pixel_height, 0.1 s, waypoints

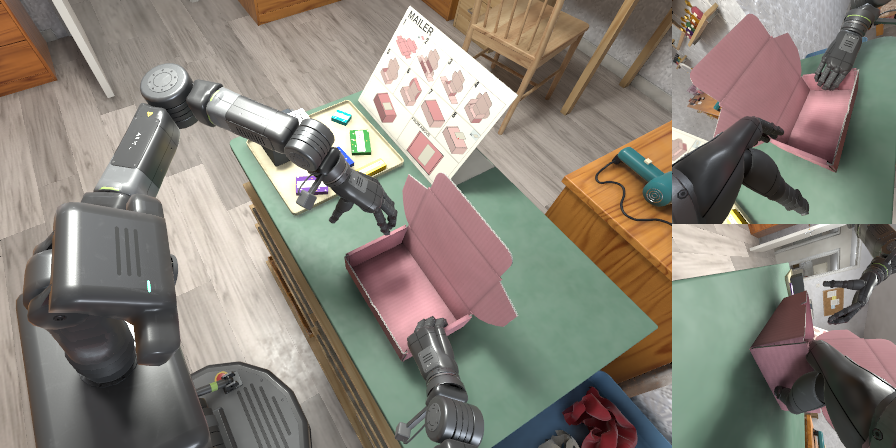R 204 850 270, 44 76 49, -55 -20 81, 3, tips 14 38 123, 22 55 124, 4 57 124, -12 58 121, -28 60 110. L 52 728 480, 0 100 0, -98 0 22, 96, tips 15 12 123, 21 -104 125, 4 -107 125, -13 -107 121, -28 -103 103. Base. Camera 876, 0 84 55, 100 0 0

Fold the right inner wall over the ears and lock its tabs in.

R433340023501500499497t505538478i498481490m500491495r501496499l501498499 L360222148500500500499t500500500i500498499m499500500r500500500l500498499 B500581500
